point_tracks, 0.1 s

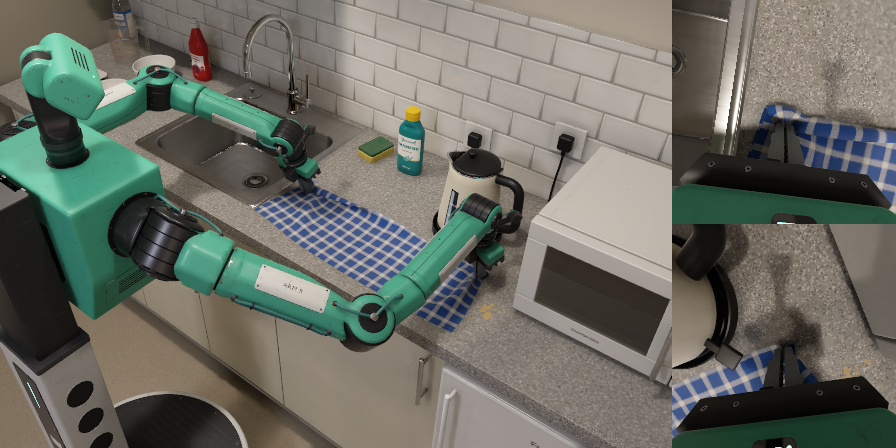R 345 112 1616, 15 65 74, 56 57 -61, 4. L -81 -101 1890, 21 58 79, 77 40 -50, 2. Camera 1139, -1 -77 -64
0: (479.4, 238.0, 1.527)
1: (475.5, 266.8, 1.623)
2: (482.3, 272.8, 1.609)
10: (295.3, 158.7, 1.796)
11: (309.2, 188.3, 1.885)
12: (303.2, 185.4, 1.896)

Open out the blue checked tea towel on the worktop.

0: (481.0, 241.6, 1.528)
1: (474.4, 267.9, 1.629)
2: (486.4, 278.6, 1.604)
10: (293.9, 158.3, 1.799)
11: (310.5, 189.3, 1.883)
12: (299.2, 183.7, 1.904)
